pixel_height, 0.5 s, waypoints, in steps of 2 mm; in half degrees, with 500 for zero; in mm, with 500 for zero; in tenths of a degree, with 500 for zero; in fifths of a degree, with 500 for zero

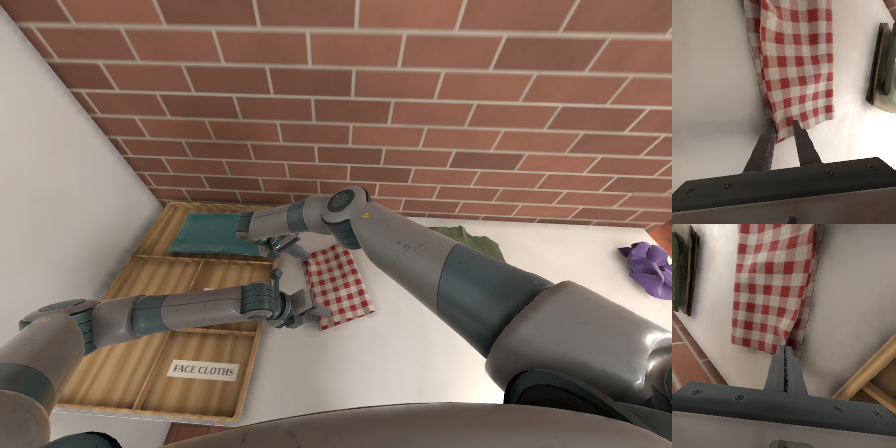R -108 751 462, 51 85 15, -81 53 -25, 3. L -43 750 249, 51 85 15, 81 -53 25, 32. Base. Head -7 51. Camera 1577, 0 78 63, 100 0 0

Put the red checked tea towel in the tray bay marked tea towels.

R300252426490500532529 L315313427489500532501 B500500500
